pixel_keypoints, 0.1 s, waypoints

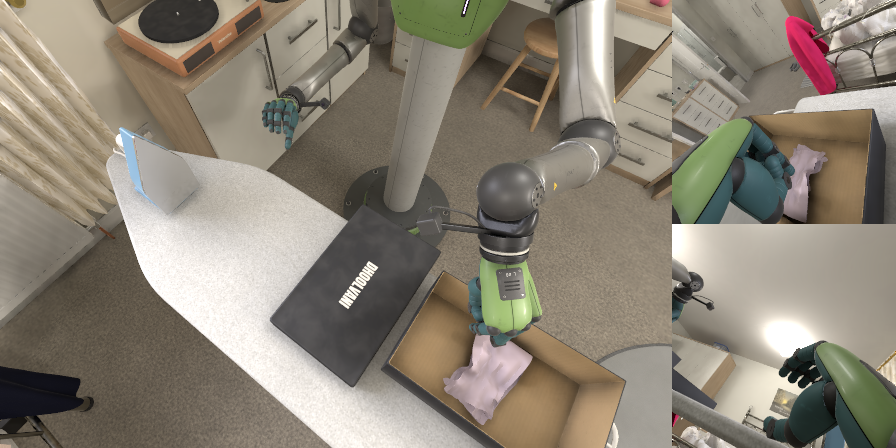R -125 -217 869, -3 94 -33, -3 -33 -94, 52, tips 15 14 124, 21 80 125, 4 81 125, -13 80 122, -28 83 109. L 216 157 538, 2 57 82, -11 -82 57, 0, tips 22 -44 81, 17 -48 125, 7 -44 75, -10 -40 66, -22 -39 60. Camera 1588, -2 -46 -89

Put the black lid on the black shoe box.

R453310499451379495447357503t500500500i500500500m500500500r500500500l501499500 L673583477641627479646645478t500499500i500499500m500500500r500500500l500500500
